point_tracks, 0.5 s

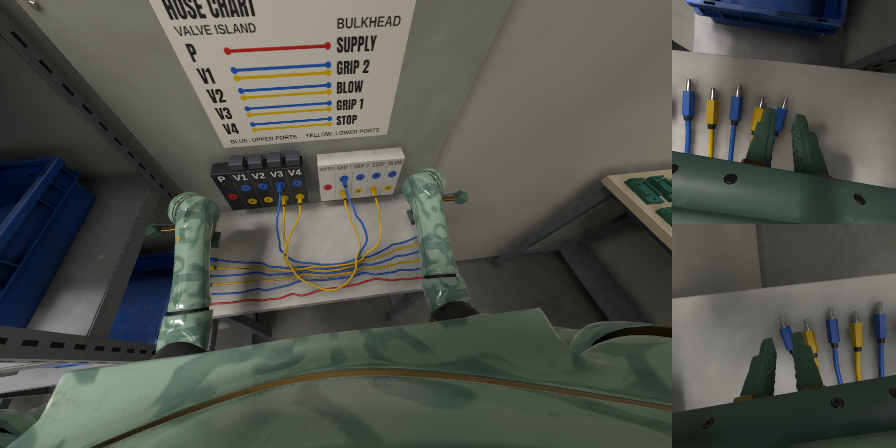R 274 8 682, 36 43 83, 25 82 -52, 18. L -376 81 637, -37 50 78, 0 -84 54, 18. Base. Camera 634, 0 -54 -84
0: (423.8, 206.3, 0.582)
1: (422.2, 220.5, 0.692)
2: (427.9, 230.8, 0.672)
10: (198.3, 231.6, 0.543)
11: (204.7, 245.4, 0.647)
12: (200.5, 257.6, 0.626)
base: (0.000, 0.000, 0.000)

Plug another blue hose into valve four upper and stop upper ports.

0: (422.3, 210.8, 0.590)
1: (419.6, 223.1, 0.702)
2: (426.4, 232.9, 0.683)
10: (205.6, 236.7, 0.558)
11: (211.6, 248.4, 0.664)
12: (206.6, 260.3, 0.643)
